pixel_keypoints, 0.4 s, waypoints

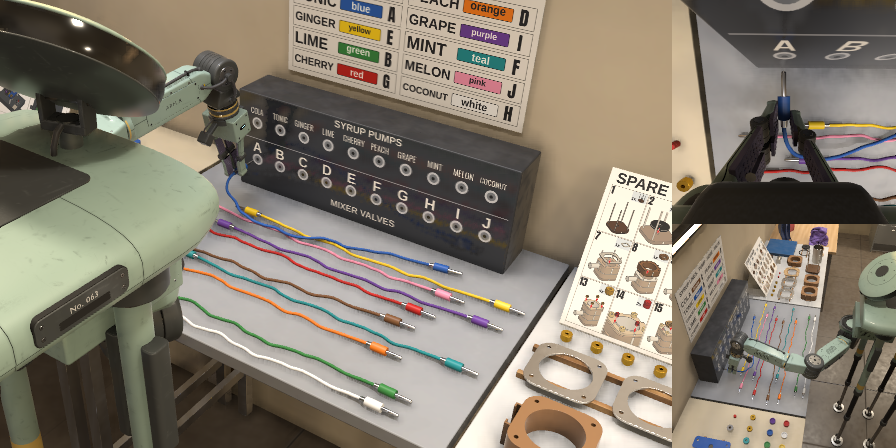R -219 -128 1777, 9 72 69, 85 30 -43, 15. Base. Camera 923, 4 -85 -52

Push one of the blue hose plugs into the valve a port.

R391349501397412499404415503 B501500500
